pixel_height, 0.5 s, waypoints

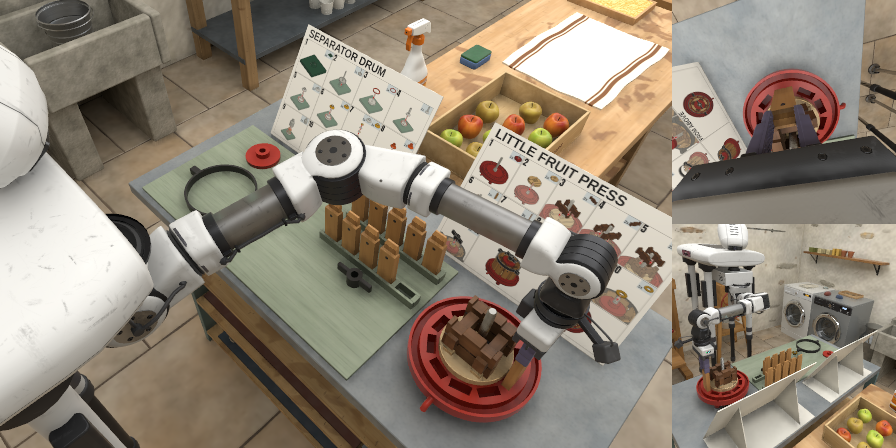R 322 756 396, 0 100 0, -72 0 -69, 29. Base. Camera 931, 1 75 66, 100 -2 0

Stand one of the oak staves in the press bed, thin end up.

R528353163501501500471 B500500500
